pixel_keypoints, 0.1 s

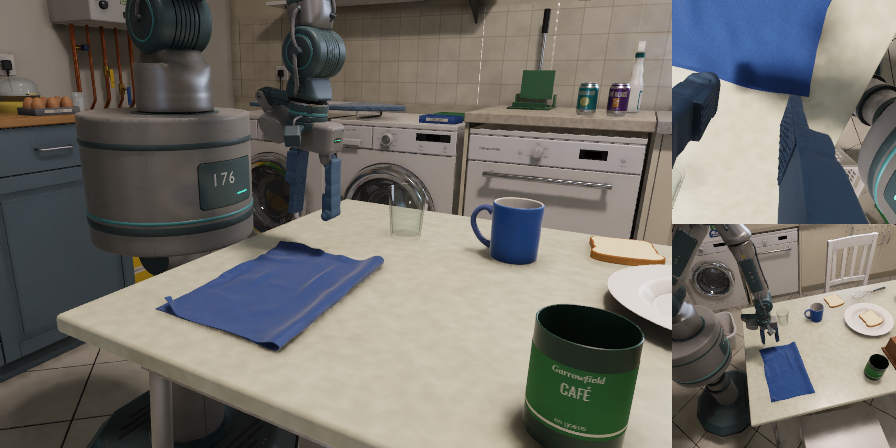R -63 -31 867, -12 93 34, -85 -27 45, 53. Camera 294, 1 -96 -28

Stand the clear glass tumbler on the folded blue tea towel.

R491342511505456507460436517
